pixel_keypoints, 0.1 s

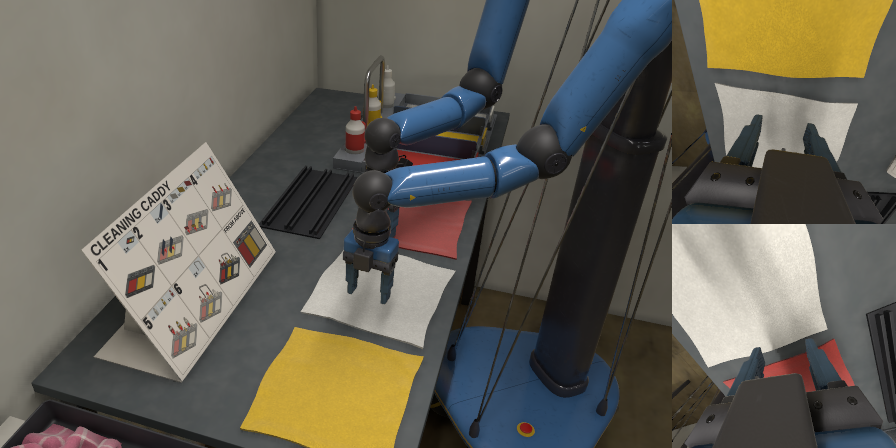R 93 10 1434, -2 87 49, -84 -28 47, 60. L 65 131 1248, -1 84 54, -90 -24 36, 60. Base. Camera 1708, 0 -83 -56

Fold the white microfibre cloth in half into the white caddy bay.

R552449491564525498532511493 L530527506510592506547609508 B500500500
